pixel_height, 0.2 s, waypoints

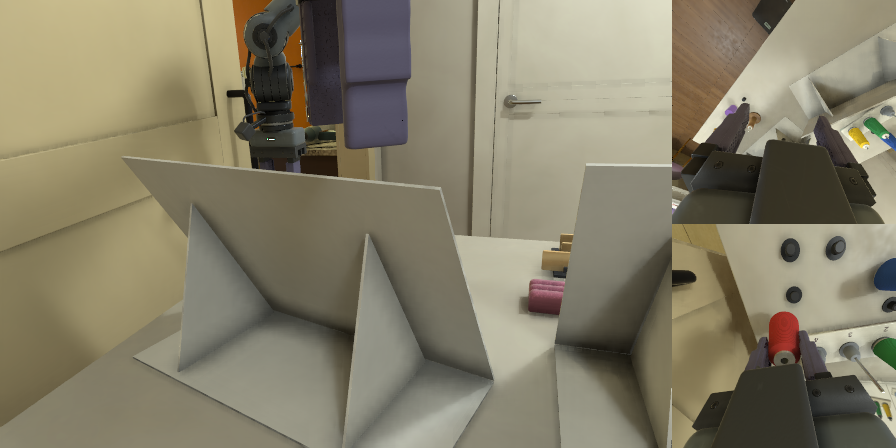R -118 229 910, -1 100 1, 93 1 -36, 42. L 5 25 275, 0 100 0, -21 0 98, 94. Base. Camera 355, -2 31 95, 100 6 0

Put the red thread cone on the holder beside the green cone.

R290182153499500500490 L348110330 B500500500
